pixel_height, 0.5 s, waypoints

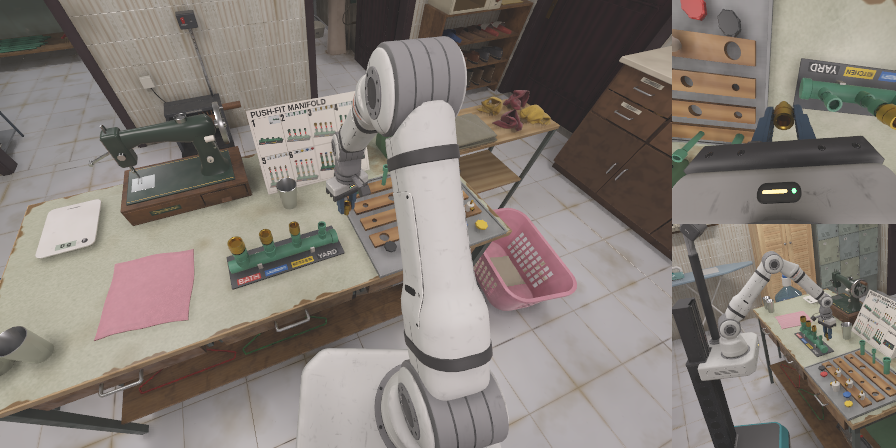R 31 659 586, 1 100 0, -84 0 -54, 27. Camera 805, 0 78 62, 100 0 0

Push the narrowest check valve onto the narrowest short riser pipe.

R321212158499500500490
